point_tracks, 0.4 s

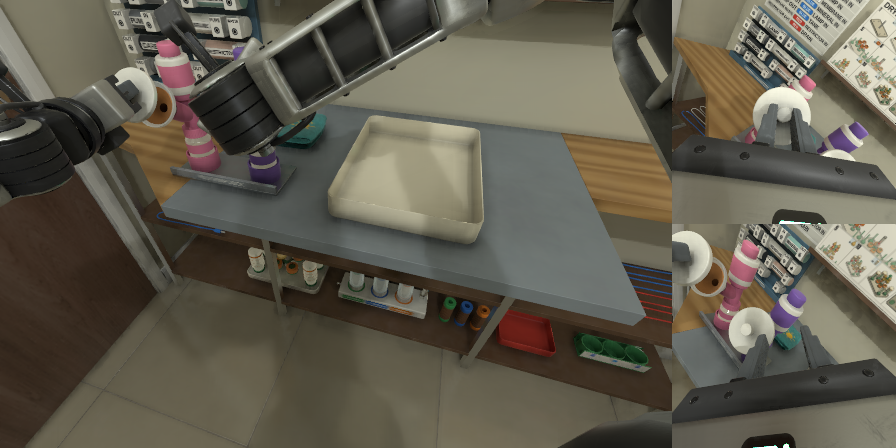R -129 -193 440, -23 -47 86, 62 -74 -24, 44. L -322 -196 467, -8 -63 77, 91 -36 -21, 19. Base. Head -21 43. Camera 392, 0 -73 -68
0: (241.4, 96.5, 0.338)
1: (231.6, 105.3, 0.448)
2: (256.8, 66.7, 0.433)
10: (75.0, 122.8, 0.374)
11: (130.5, 86.7, 0.463)
12: (110.8, 98.3, 0.471)
base: (0.000, 0.000, 0.000)
head: (-0.367, 0.749)

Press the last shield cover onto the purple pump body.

0: (241.2, 96.7, 0.338)
1: (231.7, 105.4, 0.448)
2: (256.8, 66.8, 0.433)
10: (83.2, 124.9, 0.384)
11: (130.7, 91.9, 0.475)
12: (120.6, 97.8, 0.479)
